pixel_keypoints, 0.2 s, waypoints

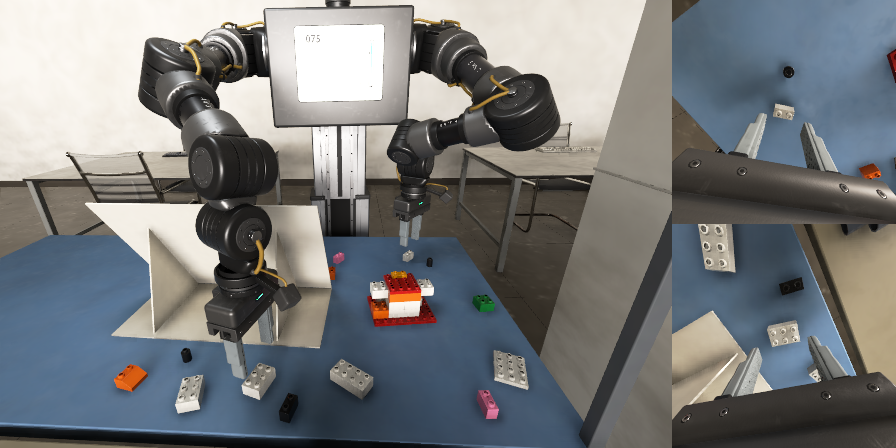R -127 197 485, 2 92 38, -35 37 -86, 62. L 202 39 859, 2 93 38, -70 28 -66, 47. Base. Camera 436, -2 -92 -38

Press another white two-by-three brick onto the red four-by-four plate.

R408596505 L575457500565525500579514500 B500500500
